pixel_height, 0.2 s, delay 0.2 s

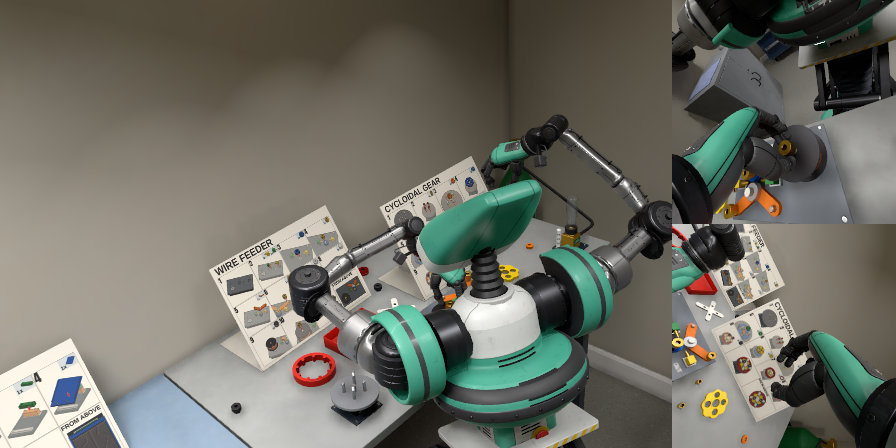R 344 833 1671, -6 95 32, -94 -16 30, 32, tips 15 23 124, 24 70 125, 6 70 125, -10 40 66, -22 39 60. L 165 1054 1454, 0 100 0, -85 0 52, 26, tips 14 -27 124, 23 -68 125, 6 -67 125, -10 -43 56, -22 -41 51. Base. Camera 1169, -6 48 88, 99 12 0

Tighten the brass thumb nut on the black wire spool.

R500182336500500500501t500499500m500500500r500500499l500499500 L448303115500398500501t500501500i500500500m500499500r500501504l500502505 B500500500
